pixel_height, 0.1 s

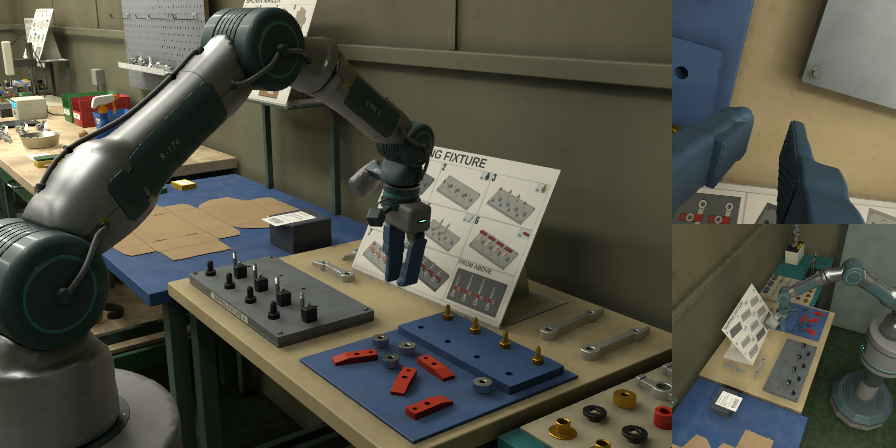R 95 481 1311, -6 99 9, -54 -11 83, 24. Base. Camera 560, -1 28 96, 100 3 0

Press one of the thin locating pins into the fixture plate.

R423280077501501500500
